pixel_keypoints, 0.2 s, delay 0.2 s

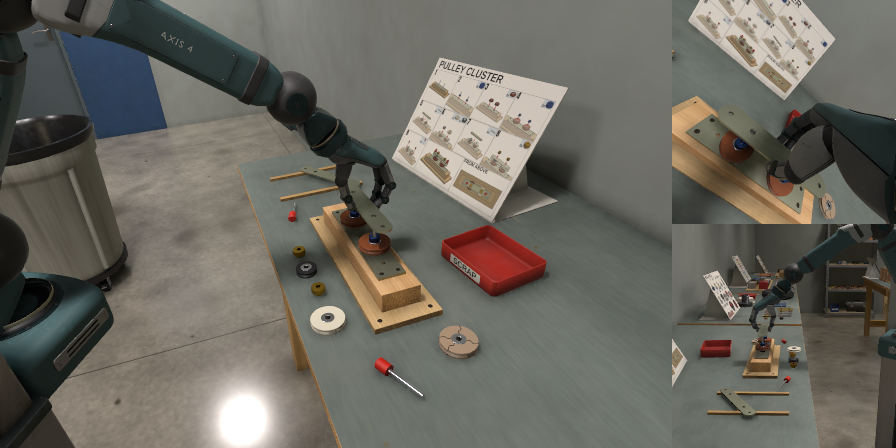R 49 -40 789, 6 85 53, 95 -21 23, 28, tips 15 25 124, 20 68 125, 4 69 125. Base. Camera 505, -7 -86 -51

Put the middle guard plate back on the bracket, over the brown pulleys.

R524375503518471505534465501t502522493i500486496m500494498 B500500500
